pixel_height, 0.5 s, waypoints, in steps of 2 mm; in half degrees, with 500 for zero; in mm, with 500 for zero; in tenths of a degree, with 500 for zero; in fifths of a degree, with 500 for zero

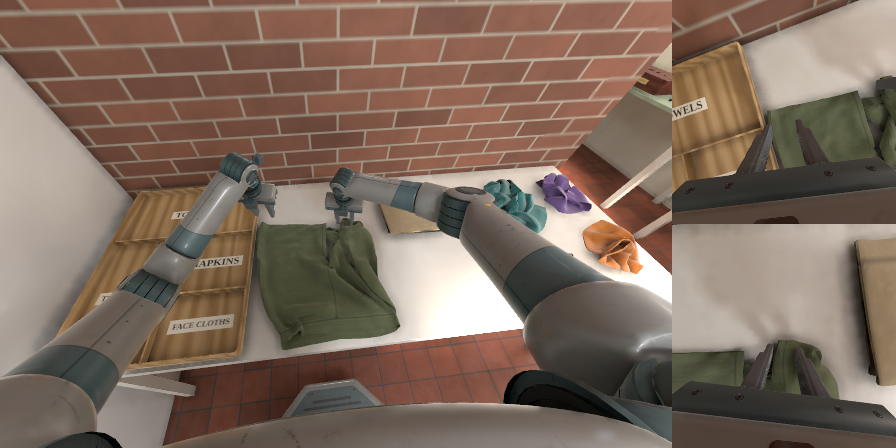R 35 737 615, 4 97 24, 99 0 -15, 40. L -246 626 559, -3 95 31, 100 6 -6, 43. Base. Head -7 51. Camera 1565, 0 78 63, 100 0 0

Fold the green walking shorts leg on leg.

R344221410500500500500 L264212470 B500500500
